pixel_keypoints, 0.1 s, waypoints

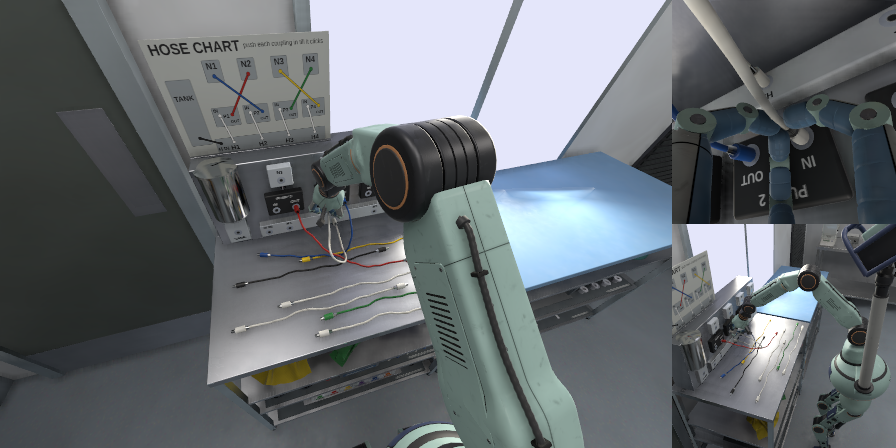R -28 -52 844, -7 30 95, -71 -68 16, 8, tips 0 -12 132, 15 0 132, -9 0 131. Base. Head -15 45. Camera 696, 0 -71 -71

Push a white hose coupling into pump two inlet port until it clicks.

R492447496497484484487470495t500489501i505512501m488510501 B500500500 E499500
